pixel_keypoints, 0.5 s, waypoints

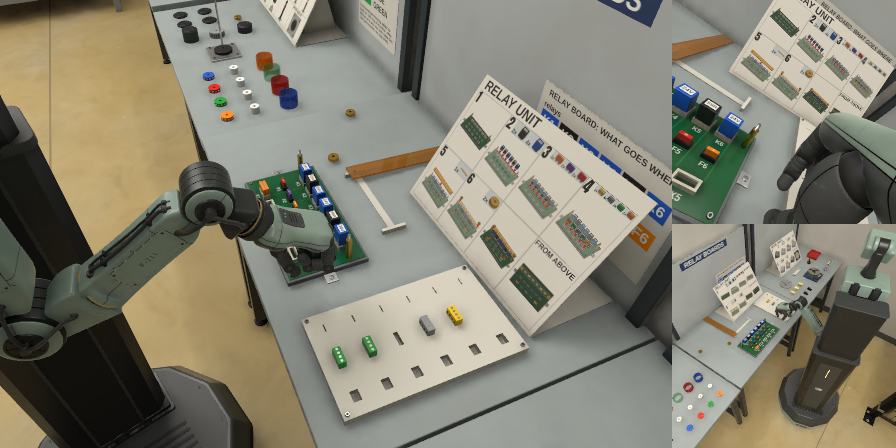R -50 73 904, 6 69 73, 96 -24 15, 12, tips 19 34 148, 21 78 150, 8 52 89, -13 48 80. Base. Camera 784, -1 -71 -71

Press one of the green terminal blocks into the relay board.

R494596410488668417510659418t500500500i499500500m500500501r500500500 B500500500
